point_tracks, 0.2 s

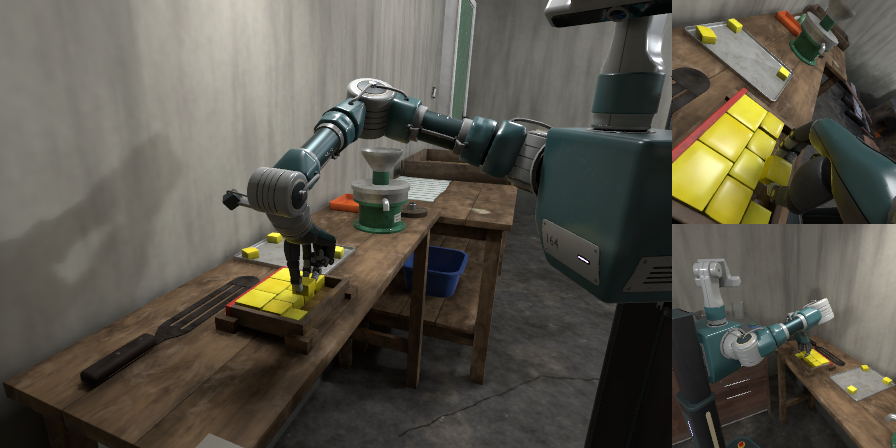R -59 106 767, 0 95 31, 39 -28 88, 31, tips 15 24 125, 24 69 126, 7 71 125, -10 41 61, -22 40 55. Base. Camera 418, 0 -95 -30
0: (302.0, 218.3, 0.730)
1: (297.1, 284.8, 0.744)
2: (309.6, 273.8, 0.789)
3: (0.015, 0.024, 0.125)
4: (0.024, 0.069, 0.126)
5: (0.007, 0.071, 0.125)
6: (-0.010, 0.041, 0.061)
7: (-0.022, 0.040, 0.055)
base: (0.000, 0.000, 0.000)

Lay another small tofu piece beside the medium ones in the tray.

0: (302.7, 223.4, 0.716)
1: (299.7, 289.3, 0.736)
2: (309.1, 281.3, 0.768)
3: (0.016, 0.029, 0.123)
4: (0.024, 0.065, 0.125)
5: (0.007, 0.070, 0.126)
7: (-0.021, 0.040, 0.055)
